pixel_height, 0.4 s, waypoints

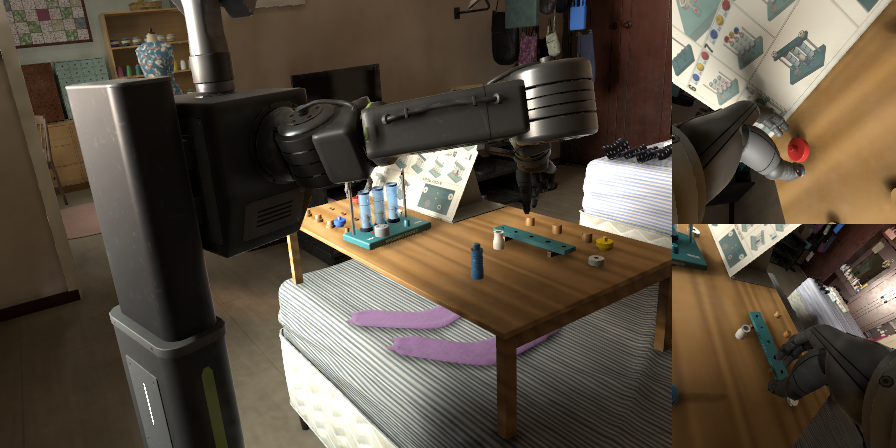R 343 345 1049, 0 100 0, 45 0 89, 28, tips 12 19 105, 20 60 105, 5 60 106, -8 34 55, -18 33 50. L 20 442 1624, -9 98 15, -87 0 -49, 49, tips 13 -8 105, 20 -70 105, 5 -70 105, -8 -34 56, -18 -33 50. Base. Camera 698, -3 31 95, 99 10 0

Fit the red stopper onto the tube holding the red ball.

R528203353500500500499t500500500i500500500m500500500r500500500l500500499 L357197239500500500501t500501500i500499500m500500500r500500500l501500500 B500500500
